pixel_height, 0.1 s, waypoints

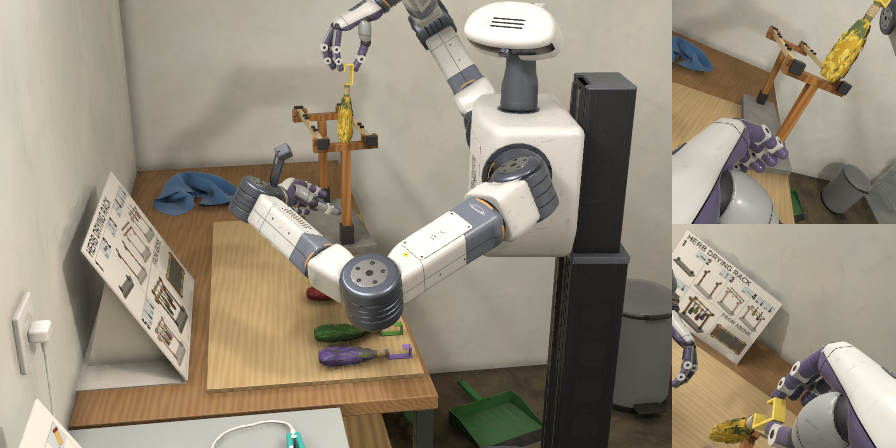R 18 373 1870, -10 99 -8, -98 -11 -18, 23, tips 15 31 124, 21 63 127, 4 76 126, -13 76 122, -28 78 109. L -29 615 1685, 83 44 34, 35 4 -93, 69, tips 15 -5 124, 21 -88 125, 4 -89 125, -13 -89 122, -28 -91 109. Base. Camera 827, -1 37 93, 100 2 0

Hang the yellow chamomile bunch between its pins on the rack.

R339054458506517491485t502510497i500491498m500500500r500500500l500500500 L326248155488509551501t500500500i500501500m500500500r500500500l500500500 B500500500
